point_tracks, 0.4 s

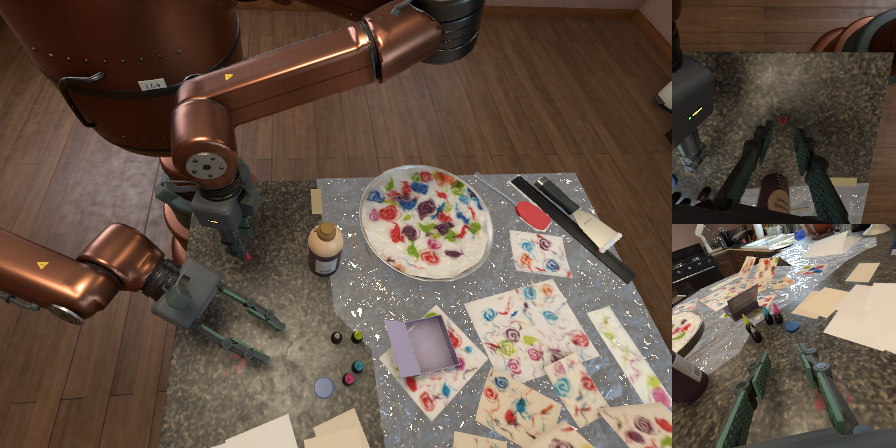R -124 198 601, 75 57 33, -39 78 -48, 45. L -182 30 662, -7 49 87, 18 -85 49, 34. Camera 684, 7 -50 -87
0: (203.1, 302.4, 0.562)
1: (272.6, 319.6, 0.617)
2: (254.1, 355.2, 0.585)
10: (227.4, 205.2, 0.558)
11: (244.4, 226.7, 0.676)
12: (235.5, 251.3, 0.649)

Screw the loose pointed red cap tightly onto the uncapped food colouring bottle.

0: (213.7, 300.8, 0.567)
1: (282.2, 315.6, 0.624)
2: (265.7, 351.2, 0.592)
10: (229.6, 209.2, 0.569)
11: (245.4, 231.2, 0.684)
12: (237.9, 252.4, 0.661)
